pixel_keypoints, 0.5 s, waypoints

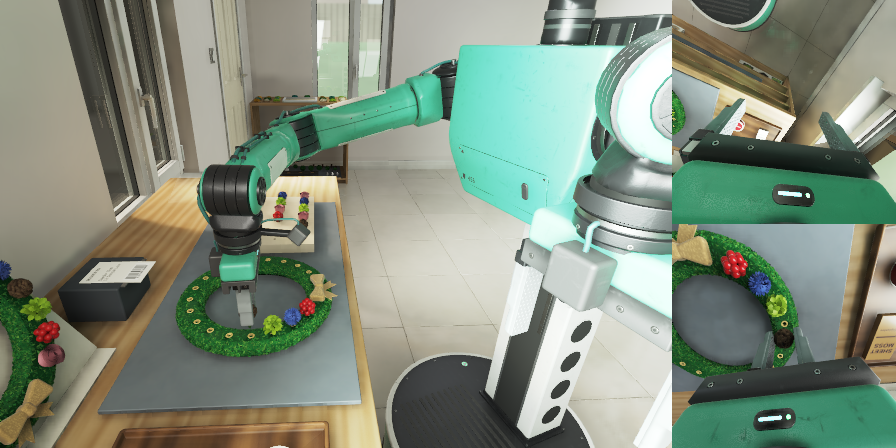R -144 141 619, 0 90 43, 12 43 -90, 28. L 191 115 303, 0 90 43, 35 40 -84, 110. Base. Camera 485, 1 -90 -43

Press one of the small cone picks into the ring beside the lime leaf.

R405537503413627482411639523 L786512500 B500500500
